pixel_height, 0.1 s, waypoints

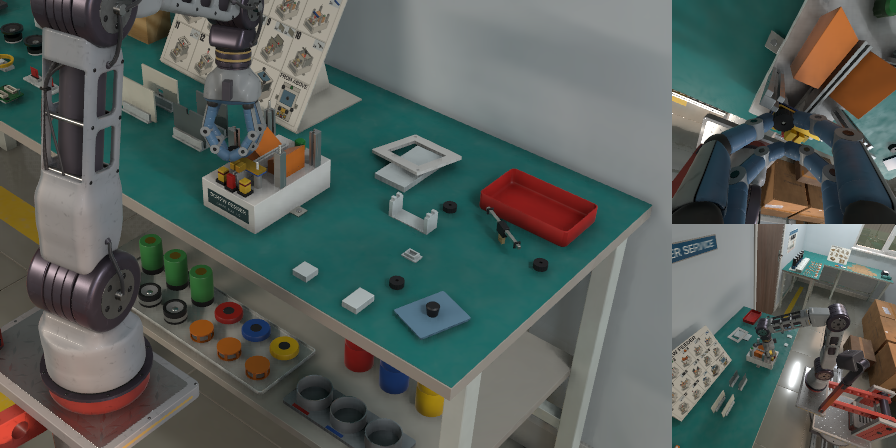R -156 983 1532, -3 97 -25, 99 -1 -14, 18, tips 17 -17 146, 18 17 146, -18 5 142, -18 -5 142. Base. Camera 1100, 1 59 80, 100 -2 0

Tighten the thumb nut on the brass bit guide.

R230151117500513500486t501523489i500468483m500481490r500518490 B500500500
